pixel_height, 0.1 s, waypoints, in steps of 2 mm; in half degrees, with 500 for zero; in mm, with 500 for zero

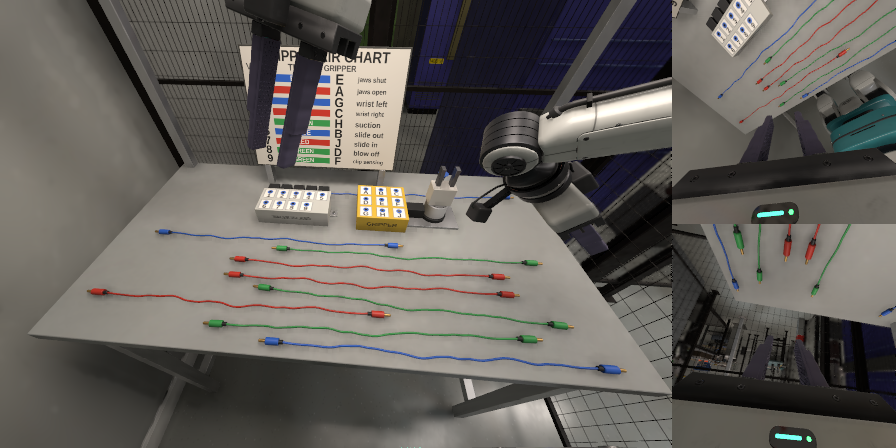R 422 311 265, 79 61 -5, 6 1 100, 40. L -81 155 278, -31 94 -15, 80 17 -57, 40. Camera 1358, 0 73 68, 100 0 0

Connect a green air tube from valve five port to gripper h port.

R580234520500499501500 L272158591497508503500
